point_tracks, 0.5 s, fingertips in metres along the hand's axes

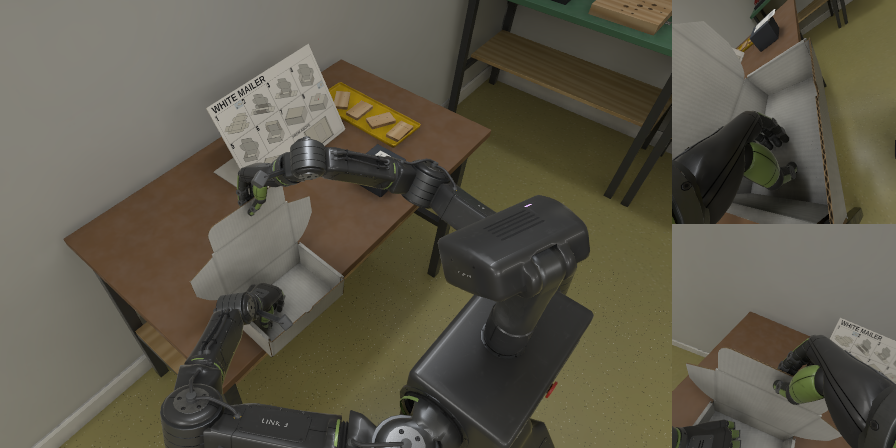R -193 -37 1142, -28 73 62, -72 -59 37, 3, tips 15 36 125, 21 54 126, 4 54 126, -13 52 122, -28 58 109. L -155 227 1266, 1 64 77, -33 73 -60, 34, tips 16 -26 123, 21 -74 125, 4 -75 125, -13 -77 121, -27 -79 109. Base. Camera 1984, 0 -65 -76
0: (257.6, 162.2, 1.068)
1: (250.6, 209.2, 1.138)
2: (243.8, 203.2, 1.146)
3 thumb: (0.015, 0.036, 0.125)
4 index: (0.021, 0.054, 0.126)
5 middle: (0.004, 0.054, 0.126)
6 ring: (-0.013, 0.052, 0.122)
7 little: (-0.028, 0.058, 0.109)
10: (266.2, 289.2, 1.174)
11: (267.0, 325.1, 1.250)
12: (276.0, 306.7, 1.283)
13 thumb: (0.016, -0.026, 0.123)
14 index: (0.021, -0.074, 0.125)
15 middle: (0.004, -0.075, 0.125)
16 ring: (-0.013, -0.077, 0.121)
17 little: (-0.027, -0.079, 0.109)
base: (0.000, 0.000, 0.000)

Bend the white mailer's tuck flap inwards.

0: (269.7, 173.2, 1.056)
1: (254.4, 213.2, 1.135)
2: (248.4, 206.9, 1.139)
3 thumb: (0.019, 0.065, 0.111)
4 index: (0.019, 0.036, 0.118)
5 middle: (0.005, 0.046, 0.121)
6 ring: (-0.012, 0.046, 0.120)
7 little: (-0.028, 0.049, 0.109)
10: (266.5, 293.3, 1.181)
11: (266.3, 330.8, 1.253)
12: (276.6, 309.9, 1.291)
13 thumb: (0.015, -0.018, 0.124)
14 index: (0.021, -0.076, 0.125)
15 middle: (0.004, -0.076, 0.126)
16 ring: (-0.013, -0.076, 0.121)
